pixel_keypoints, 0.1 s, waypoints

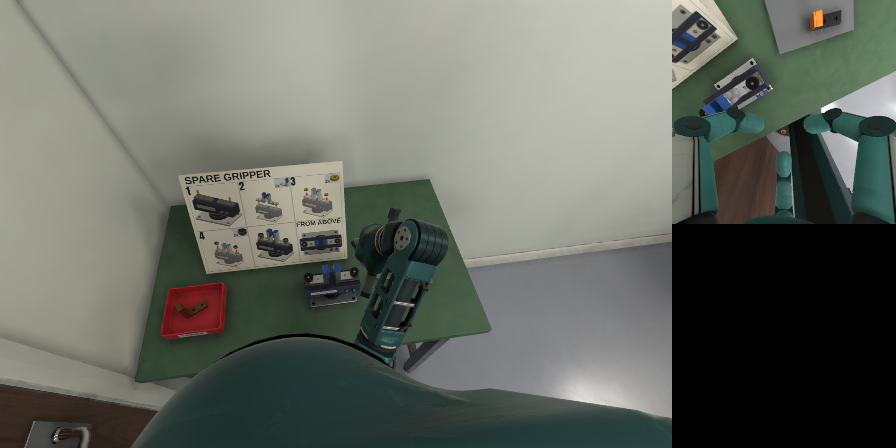R 87 115 703, 0 57 82, 60 65 -46, 50, tips 0 -33 138, 29 17 137, -29 17 138. Base. Camera 845, 0 -57 -82

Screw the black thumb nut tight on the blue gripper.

done
